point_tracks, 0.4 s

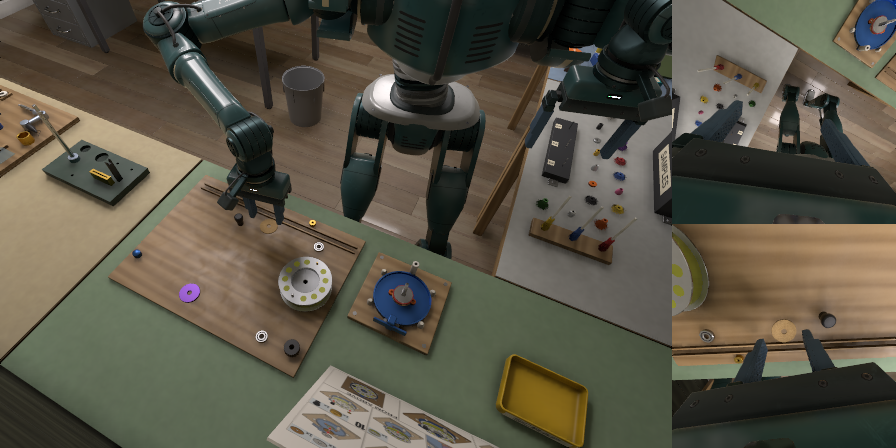R -148 -20 785, -2 59 81, -96 -24 15, 50. L 381 -130 601, -2 58 81, -98 -17 10, 110. Base. Camera 681, 2 -58 -81
0: (256.9, 174.8, 0.687)
1: (280.8, 217.6, 0.779)
2: (250.1, 209.9, 0.790)
10: (615.4, 76.8, 0.504)
11: (527.3, 137.5, 0.608)
12: (610.3, 149.4, 0.595)
base: (0.000, 0.000, 0.000)

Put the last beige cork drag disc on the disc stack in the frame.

0: (258.7, 182.7, 0.705)
1: (281.8, 223.7, 0.798)
2: (251.8, 216.1, 0.808)
10: (615.5, 76.9, 0.504)
11: (527.4, 137.6, 0.608)
12: (610.4, 149.4, 0.595)
